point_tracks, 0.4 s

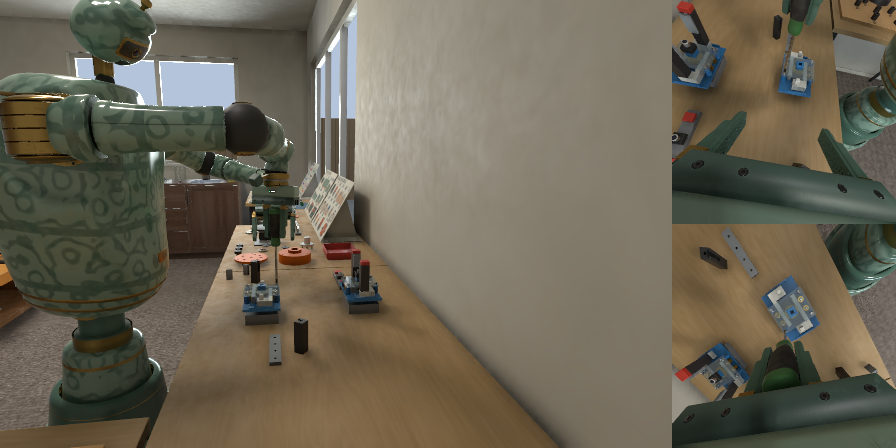R -155 23 1039, -3 100 9, -98 -4 20, 29. L -186 36 1218, 7 83 -55, -99 1 -11, 100. Base. Camera 1216, 1 -98 -20
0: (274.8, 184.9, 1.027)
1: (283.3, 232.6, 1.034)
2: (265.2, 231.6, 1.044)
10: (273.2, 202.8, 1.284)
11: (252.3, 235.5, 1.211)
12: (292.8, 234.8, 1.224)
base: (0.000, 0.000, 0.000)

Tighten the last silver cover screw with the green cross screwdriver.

0: (277.7, 185.8, 1.020)
1: (275.1, 233.5, 1.030)
2: (272.8, 231.9, 1.047)
10: (273.2, 202.8, 1.284)
11: (252.3, 235.5, 1.211)
12: (292.9, 234.8, 1.224)
